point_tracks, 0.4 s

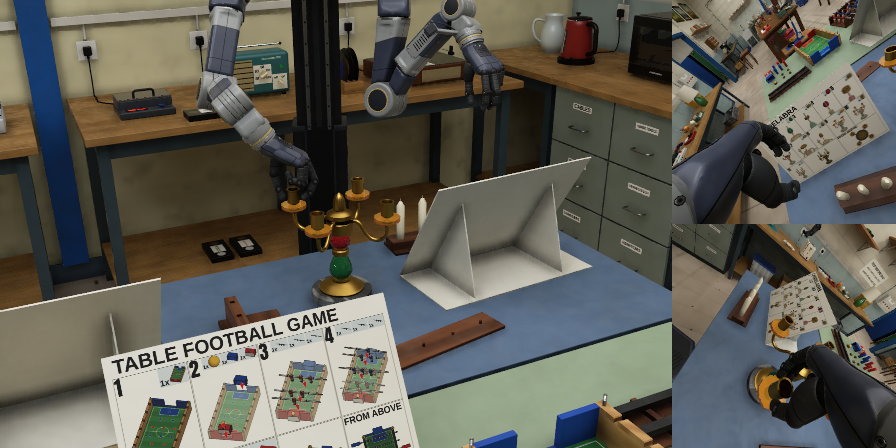R -94 -66 1651, 3 93 37, 100 -6 7, 30, tips 16 24 124, 24 70 125, 6 69 125, -10 40 66, -21 39 60. L 344 -292 1811, 3 92 39, -46 -33 82, 44, tips 15 -17 124, 24 -76 125, 6 -76 125, -10 -40 66, -22 -39 60. Base. Camera 811, -3 -92 -39
0: (289.1, 139.6, 1.607)
1: (280.7, 193.4, 1.649)
2: (303.6, 192.0, 1.653)
3: (0.016, 0.024, 0.124)
4: (0.024, 0.070, 0.125)
5: (0.006, 0.069, 0.125)
6: (-0.010, 0.040, 0.066)
7: (-0.021, 0.039, 0.060)
10: (480.1, 51.0, 1.764)
11: (469.8, 98.8, 1.837)
12: (486.3, 104.1, 1.784)
13: (0.015, -0.017, 0.124)
14: (0.024, -0.076, 0.125)
15: (0.006, -0.076, 0.125)
16: (-0.010, -0.040, 0.066)
17: (-0.022, -0.039, 0.060)
base: (0.000, 0.000, 0.000)

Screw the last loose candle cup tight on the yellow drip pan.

0: (289.1, 139.0, 1.605)
1: (281.3, 193.5, 1.644)
2: (303.5, 190.7, 1.656)
3: (0.016, 0.025, 0.124)
5: (0.006, 0.070, 0.125)
6: (-0.010, 0.040, 0.065)
10: (480.2, 51.0, 1.765)
11: (469.9, 98.8, 1.837)
12: (486.3, 104.0, 1.785)
13: (0.016, -0.017, 0.124)
17: (-0.021, -0.039, 0.059)
